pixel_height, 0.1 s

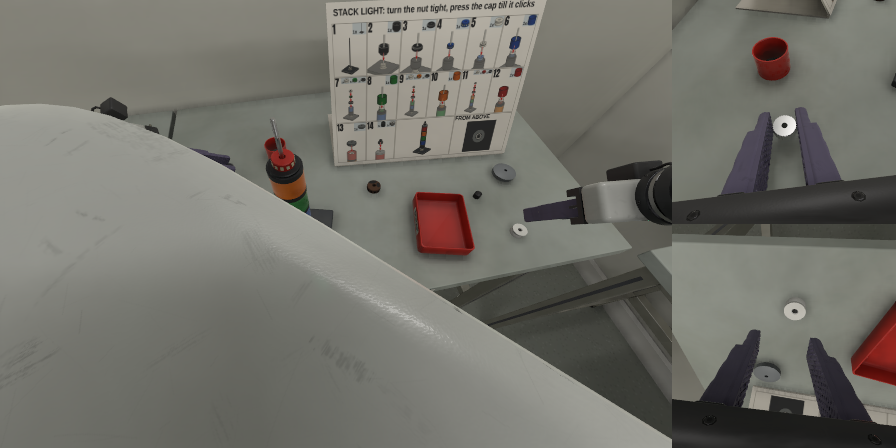R 377 384 243, 5 90 44, -100 8 -4, 50. L -244 427 394, 68 61 41, 52 0 -86, 25. Base. Head 35 60. Camera 467, 0 87 50, 100 0 0

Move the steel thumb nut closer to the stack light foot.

R538215064500513507500 L226169029500500500495 B500500500
